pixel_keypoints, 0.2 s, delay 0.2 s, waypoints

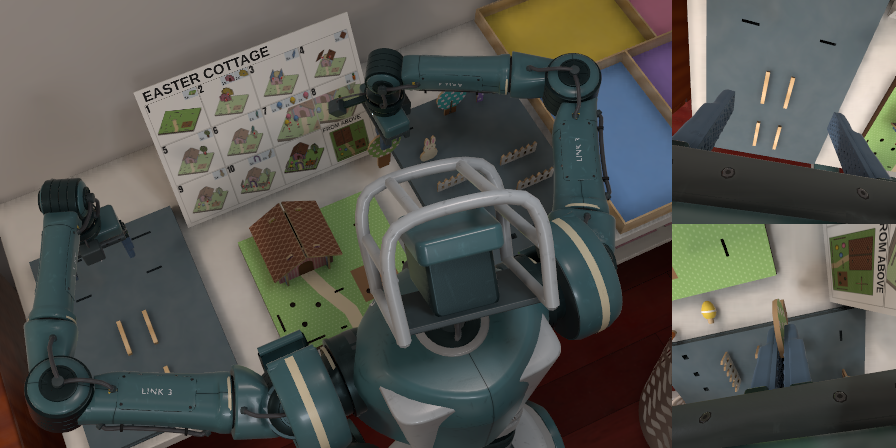R 89 -154 1728, 4 47 88, -42 -80 44, 3. L -393 62 1571, 4 47 88, 91 -38 17, 90. Base. Camera 1614, -4 -47 -88

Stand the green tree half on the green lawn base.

R536352491538413491534401490 L245505500297535500235573501 B500500500
